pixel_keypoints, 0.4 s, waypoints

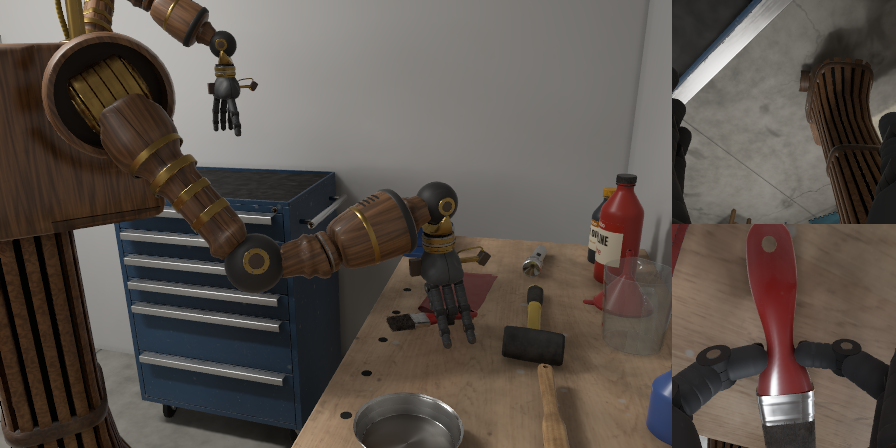R 205 184 1063, 10 95 28, 18 26 -95, 16, tips 0 -19 129, 23 84 143, 0 14 131, -23 85 142. L -311 -282 1624, 3 95 30, 45 25 -86, 126, tips 0 76 145, 23 -74 147, 0 -74 147, -23 -74 147. Camera 534, -3 -95 -30

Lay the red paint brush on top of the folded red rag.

R602548504603632496607639509t500504498i500504497m500492496r500504497
